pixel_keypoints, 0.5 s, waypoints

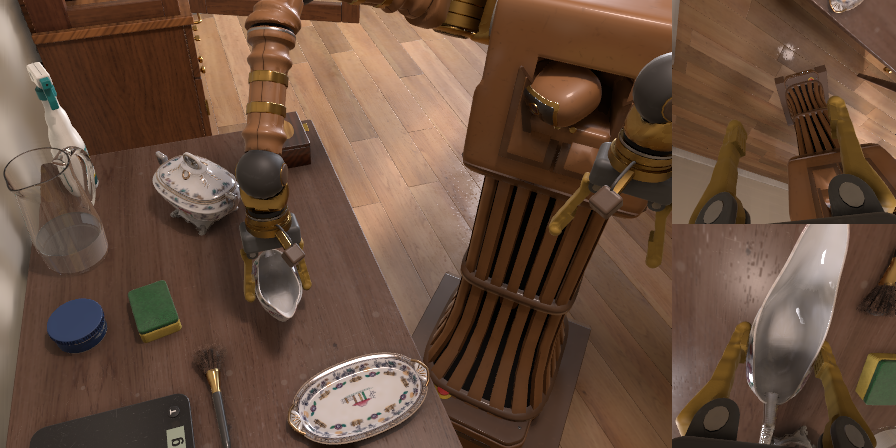R -95 100 926, 5 82 57, -96 19 -19, 76. L 334 18 704, 1 72 70, -88 -33 35, 100. Camera 1542, 0 -72 -70

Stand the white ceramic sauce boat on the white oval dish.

R447497452479591445424592465 L801406500717496500818545500
